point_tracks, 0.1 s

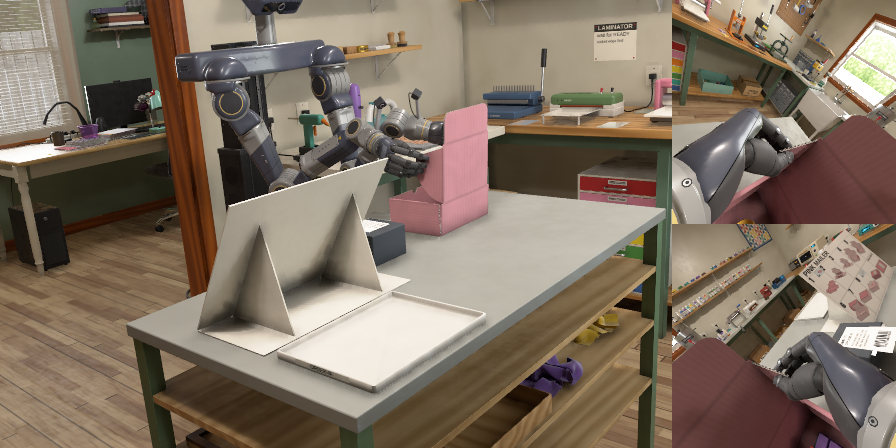R 219 -160 1763, 91 33 -26, -36 28 -89, 0, tips 16 39 124, 23 52 125, 4 51 124, -13 49 121, -26 49 108. L 374 -223 1933, 48 51 -72, -88 21 -43, 0, tips 15 -39 124, 20 -51 125, 4 -51 124, -12 -50 122, -27 -48 108. Base. Camera 1385, -9 -96 -27
0: (378.2, 144.3, 1.794)
1: (423.4, 158.2, 1.772)
2: (421.5, 159.8, 1.755)
3: (0.016, 0.039, 0.124)
4: (0.023, 0.052, 0.125)
5: (0.004, 0.051, 0.124)
6: (-0.013, 0.049, 0.121)
7: (-0.026, 0.049, 0.108)
10: (445.8, 123.7, 2.019)
11: (468.8, 142.1, 1.929)
12: (474.5, 140.9, 1.937)
13: (0.015, -0.039, 0.124)
14: (0.020, -0.051, 0.125)
15: (0.004, -0.051, 0.124)
16: (-0.012, -0.050, 0.122)
17: (-0.027, -0.048, 0.108)
base: (0.000, 0.000, 0.000)

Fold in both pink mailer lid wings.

0: (380.8, 144.6, 1.809)
1: (425.7, 158.5, 1.787)
2: (423.8, 160.1, 1.769)
3: (0.018, 0.070, 0.109)
4: (0.019, 0.035, 0.117)
5: (0.004, 0.045, 0.121)
6: (-0.012, 0.045, 0.119)
7: (-0.027, 0.050, 0.110)
10: (442.2, 126.5, 2.011)
11: (465.3, 145.3, 1.921)
12: (471.1, 144.2, 1.930)
13: (0.018, -0.070, 0.109)
14: (0.019, -0.032, 0.116)
15: (0.005, -0.045, 0.122)
16: (-0.012, -0.044, 0.120)
